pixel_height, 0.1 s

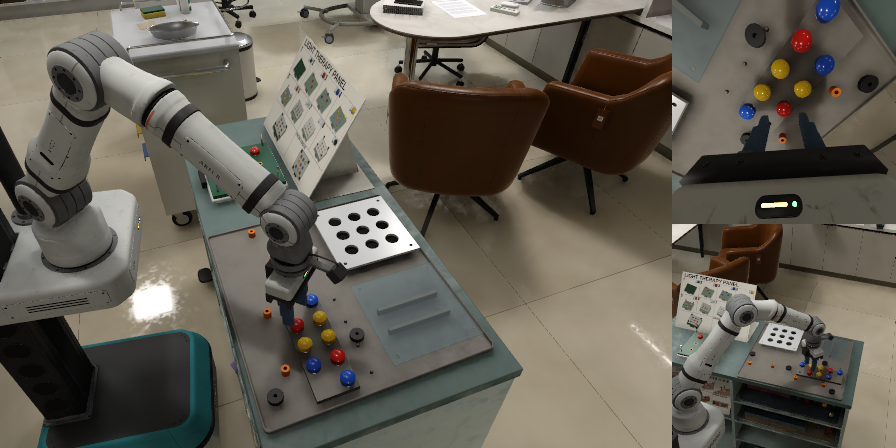R -67 709 560, 0 100 0, -39 0 -92, 42. Base. Camera 781, 1 66 75, 100 -1 0

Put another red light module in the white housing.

R295312063500500500500
